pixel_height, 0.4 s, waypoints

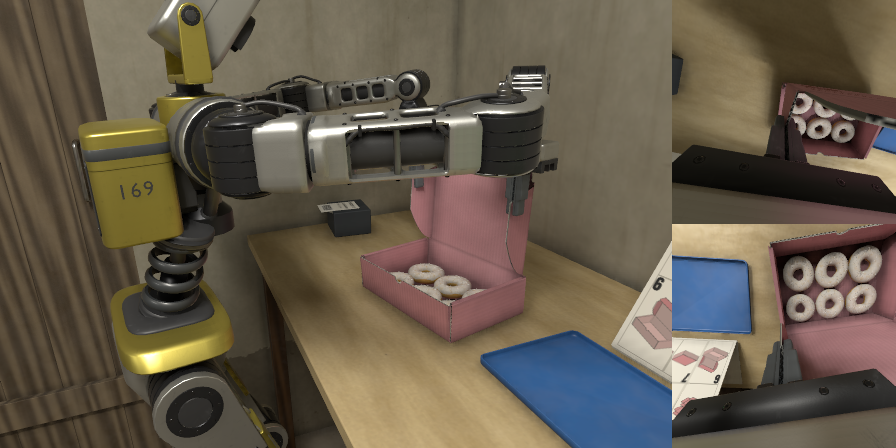R 305 257 803, -3 100 -1, -58 -1 82, 2. L 170 258 1035, 6 100 2, 42 -1 -91, 2. Base. Camera 477, -2 32 95, 100 5 0

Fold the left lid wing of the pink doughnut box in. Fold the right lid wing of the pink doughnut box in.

R510205220498524500498 L419183216502475502498 B500500500
